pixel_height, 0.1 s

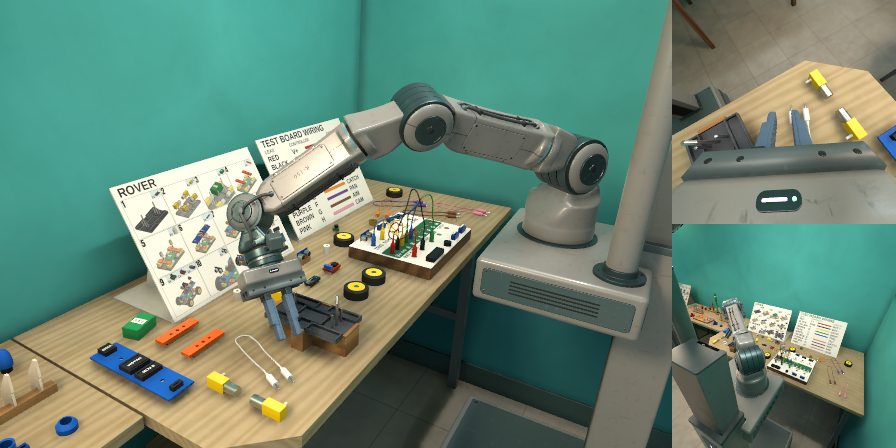R -73 528 790, 34 77 -54, -85 1 -52, 21. Base. Camera 609, 1 38 93, 100 -2 0

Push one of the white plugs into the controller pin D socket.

R285349049496490498500 B500500500
